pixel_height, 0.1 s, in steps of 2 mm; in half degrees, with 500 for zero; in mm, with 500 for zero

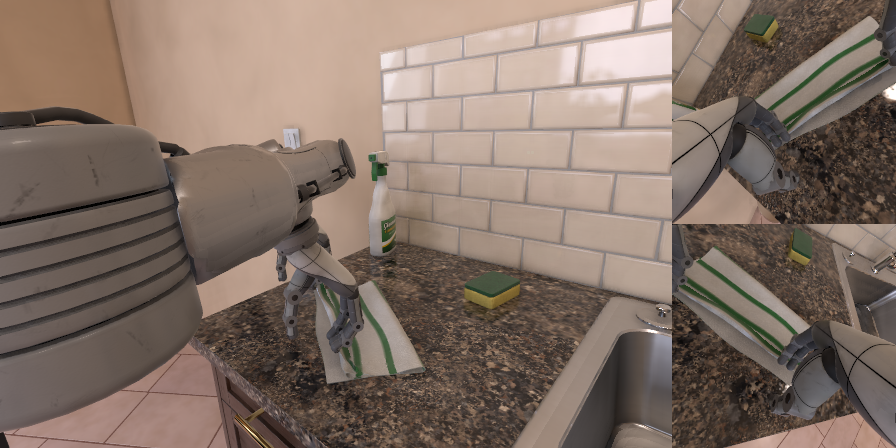R -56 313 502, -32 94 -6, 92 33 19, 46, tips 14 20 134, 25 82 135, 6 83 135, -11 81 132. L -97 314 706, -33 94 -6, -93 -33 -19, 45, tips 14 -20 134, 25 -81 135, 6 -82 135, -11 -81 131. Camera 1284, -2 28 96, 100 7 0

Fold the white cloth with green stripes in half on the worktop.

R314327489500500501496t500502500i500496500m500496500r500498500 L299273489500500501492t500493499i500504500m500502500r500502500
